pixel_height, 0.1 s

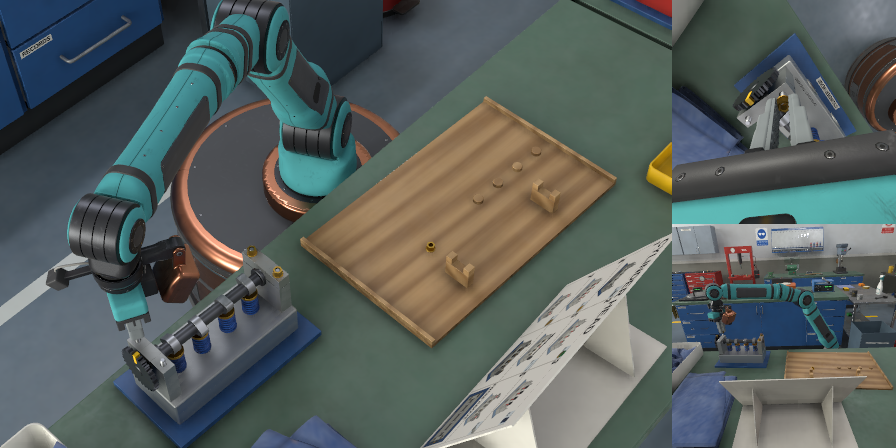R -328 1348 942, 0 100 0, -35 0 94, 12. Camera 1533, -2 77 64, 100 2 0

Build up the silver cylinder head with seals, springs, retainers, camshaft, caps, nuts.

R134326182500500500488
